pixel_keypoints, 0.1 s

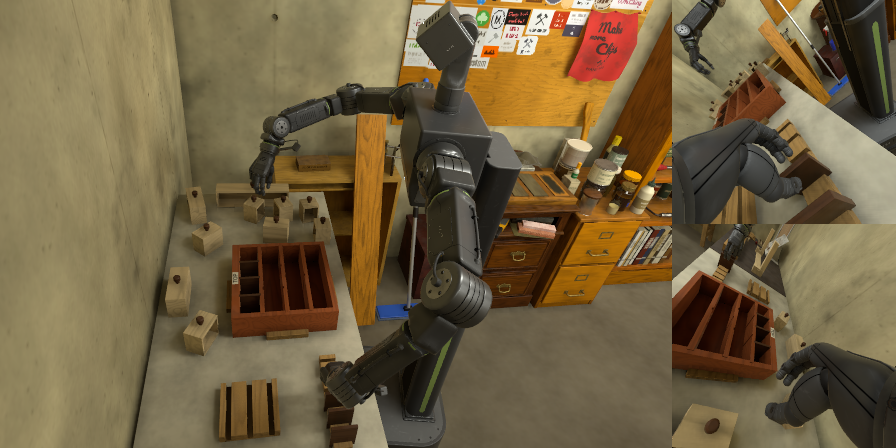R -231 -114 1486, -9 79 61, -38 54 -75, 30, tips 13 18 105, 20 61 105, 5 61 105, -8 34 55, -18 33 50. L 6 398 1099, -9 79 61, 16 62 -77, 26, tips 13 -20 104, 20 -58 106, 6 -59 105, -8 -33 55, -18 -32 50. Base. Camera 1068, 9 -79 -61

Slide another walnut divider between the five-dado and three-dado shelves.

R428398500433440502424453497t500499500m501500500r500500499l500500500 L505708511502762514499742507t500495500i499506500m500505500r500500500l500500500 B500500500
